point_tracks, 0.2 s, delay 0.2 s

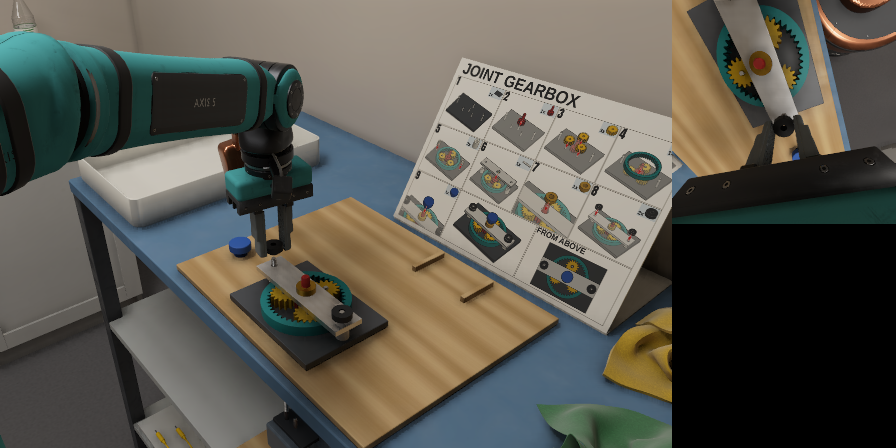R -91 29 933, 0 86 51, -86 26 -43, 27. Camera 591, -1 -86 -51
0: (267.5, 167.7, 0.872)
1: (286.6, 238.6, 0.943)
2: (257.2, 247.3, 0.923)

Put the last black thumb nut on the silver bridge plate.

0: (267.0, 170.4, 0.874)
1: (283.4, 241.4, 0.943)
2: (259.9, 248.6, 0.927)
